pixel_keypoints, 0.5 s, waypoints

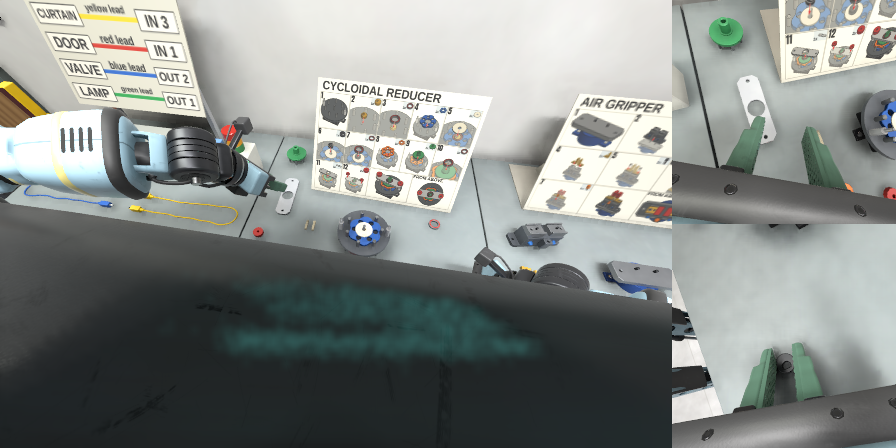R 257 153 569, -53 21 82, 45 -75 48, 19. L -148 -101 577, 38 3 92, 78 53 -34, 40. Base. Camera 1429, 0 -54 -84

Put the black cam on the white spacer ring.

R661574436603583455605571440
